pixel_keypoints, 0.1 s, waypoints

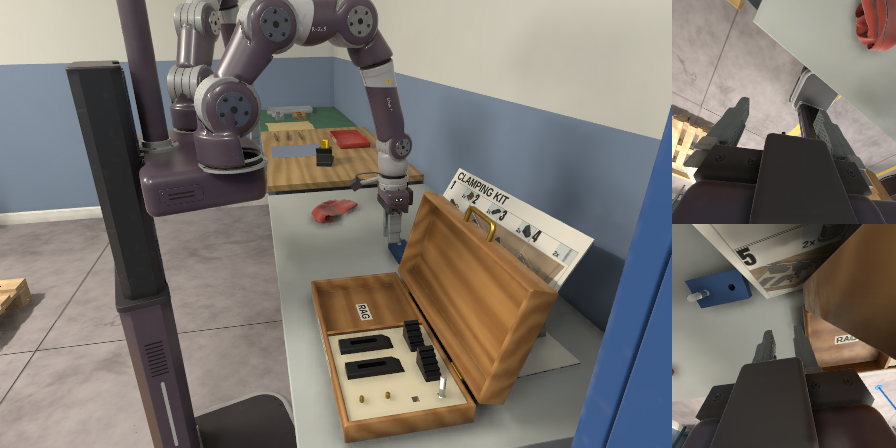R 136 26 1054, 2 92 40, 17 39 -91, 28. L -293 -281 1433, 2 91 41, 59 32 -74, 94. Base. Camera 572, -1 -91 -40

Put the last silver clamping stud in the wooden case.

R566419612561477605567487610 L408318500419378500405369500 B500499500
